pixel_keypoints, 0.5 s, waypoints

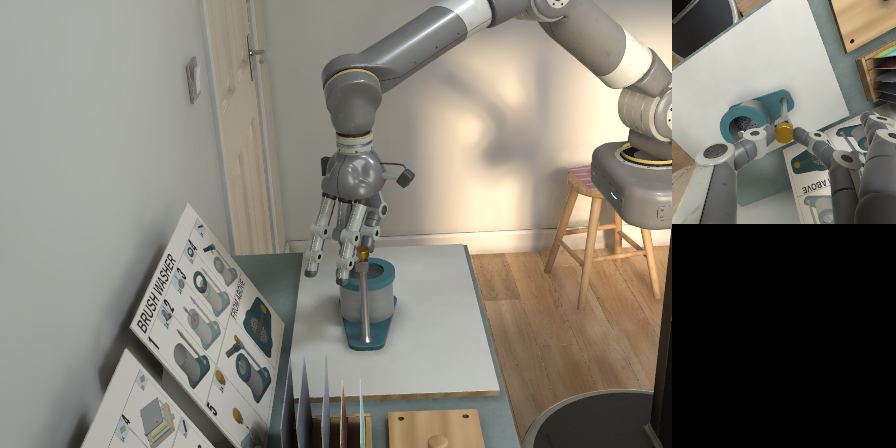R 42 38 1456, 6 91 42, -54 38 -75, 20, tips 0 -22 175, 30 105 171, 0 21 178, -30 105 172. Camera 1668, -6 -91 -42

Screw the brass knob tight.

R520433499530531488516532510t500521491i500489506m500465483r500493503
